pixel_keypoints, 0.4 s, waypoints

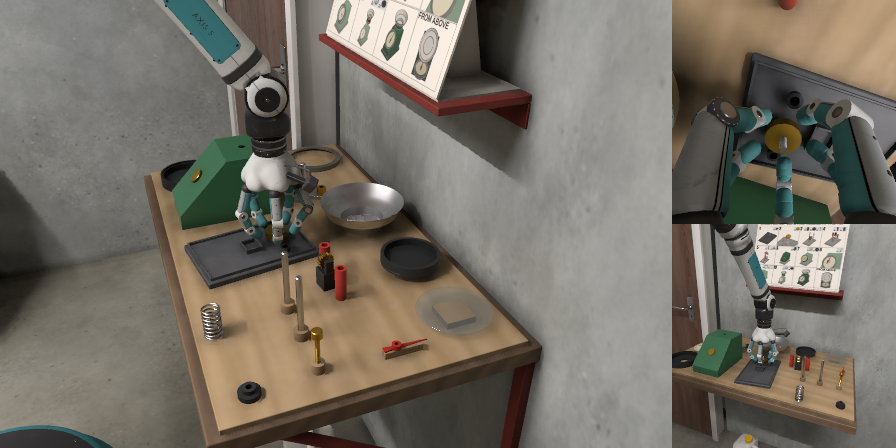R -111 5 1101, 1 87 50, -99 -5 11, 52, tips 0 -34 146, 33 -11 146, 20 27 146, -20 27 146, -33 -11 146. Base. Camera 604, -1 -87 -50

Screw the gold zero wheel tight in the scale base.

R434414500456505501421502500t500503500i497501500m498498500r502498500l503501500 B500500500
